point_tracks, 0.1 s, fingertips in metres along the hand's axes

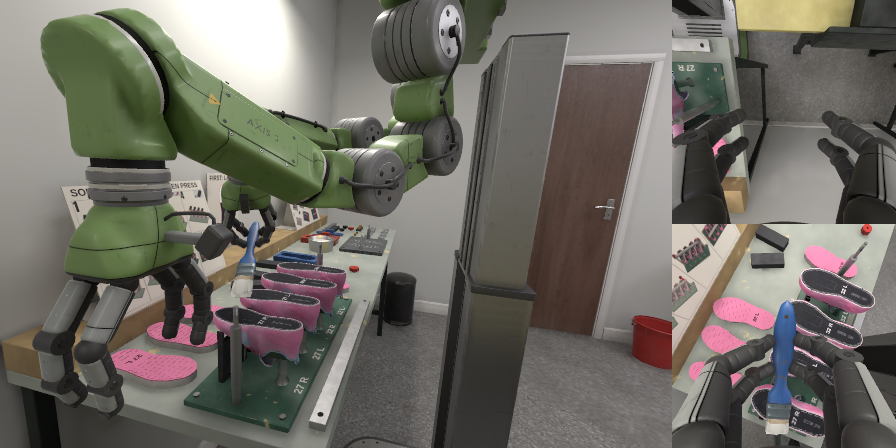R -182 27 676, -6 77 63, 98 -6 17, 17, tips 18 -16 146, 18 17 146, -18 12 146, -18 -18 145. L -181 127 293, -5 98 19, -24 18 -95, 84, tips 18 50 146, 18 -50 146, -18 -51 146, -18 50 146. Base. Camera 1219, 5 -98 -18
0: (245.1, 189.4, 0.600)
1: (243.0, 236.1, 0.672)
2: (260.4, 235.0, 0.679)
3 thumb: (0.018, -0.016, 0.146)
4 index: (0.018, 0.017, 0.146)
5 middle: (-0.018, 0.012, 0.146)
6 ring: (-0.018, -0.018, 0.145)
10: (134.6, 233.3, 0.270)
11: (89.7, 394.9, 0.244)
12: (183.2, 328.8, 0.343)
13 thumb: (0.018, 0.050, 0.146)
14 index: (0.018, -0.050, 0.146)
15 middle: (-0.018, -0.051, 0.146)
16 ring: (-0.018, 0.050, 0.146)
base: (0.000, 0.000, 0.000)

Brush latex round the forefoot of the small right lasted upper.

0: (246.0, 188.8, 0.607)
1: (247.2, 235.1, 0.680)
2: (257.5, 234.5, 0.684)
3 thumb: (0.019, 0.012, 0.131)
4 index: (0.019, -0.022, 0.123)
5 middle: (-0.017, -0.026, 0.121)
6 ring: (-0.017, 0.018, 0.126)
10: (139.3, 228.7, 0.277)
11: (95.2, 385.9, 0.250)
12: (185.8, 324.0, 0.349)
14 index: (0.018, -0.051, 0.146)
15 middle: (-0.018, -0.050, 0.146)
16 ring: (-0.018, 0.051, 0.146)
base: (-0.004, 0.012, 0.000)
